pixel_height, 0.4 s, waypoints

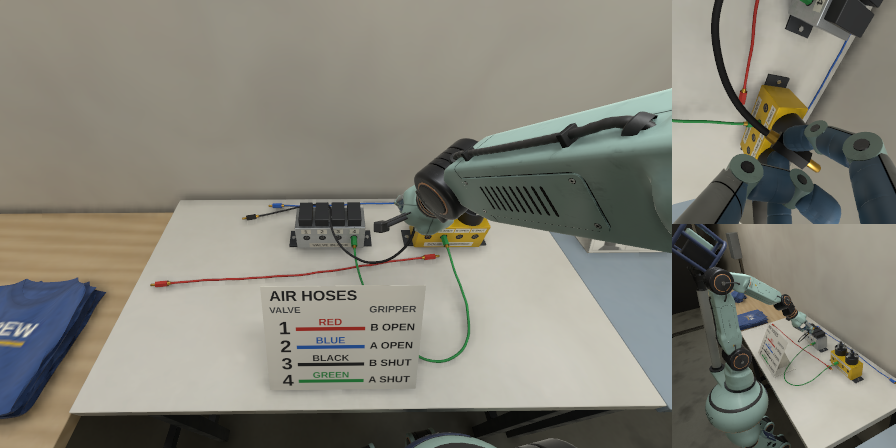R 169 429 407, 9 84 54, 12 -55 83, 18, tips 0 28 100, 11 2 141, -12 2 141. Base. Camera 670, 0 74 67, 100 0 0

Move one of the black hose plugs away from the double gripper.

R457232170484486500485t500500500i483498490m516499491
